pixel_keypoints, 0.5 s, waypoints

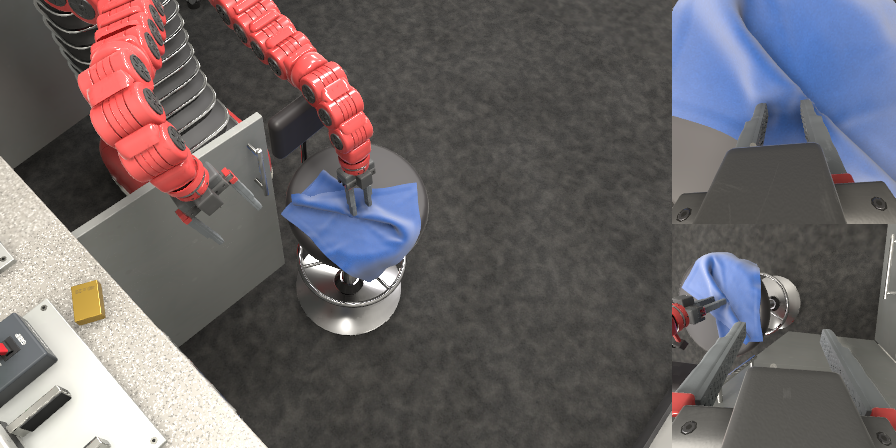R -178 -6 955, 34 41 84, -74 67 -3, 80. L 60 -44 1304, 12 63 76, -80 52 -30, 35. Camera 1716, 2 -48 -88

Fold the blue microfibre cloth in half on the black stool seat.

R363447500421466500379522500 L507409505496461514516442516
